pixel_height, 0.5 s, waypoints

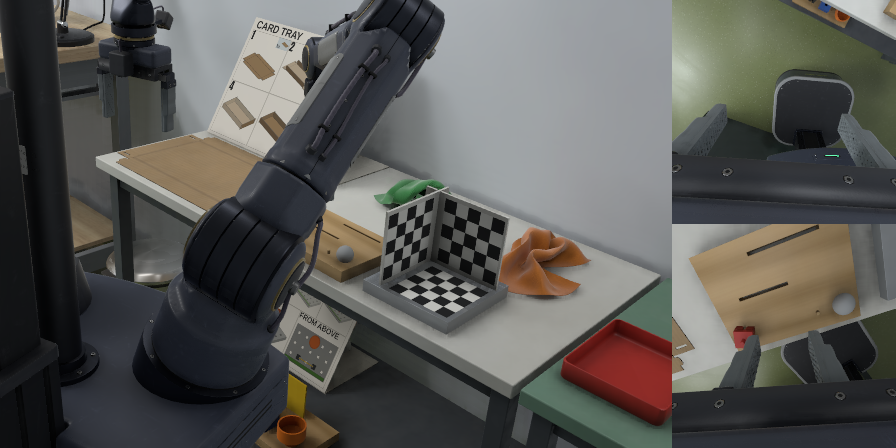R 8 535 1254, -1 100 0, 51 0 -86, 46. L -298 429 1257, 0 100 0, 90 0 -44, 110. Camera 660, 3 43 90, 100 -7 0

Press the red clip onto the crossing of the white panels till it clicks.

R285199080501512500500 L136115230
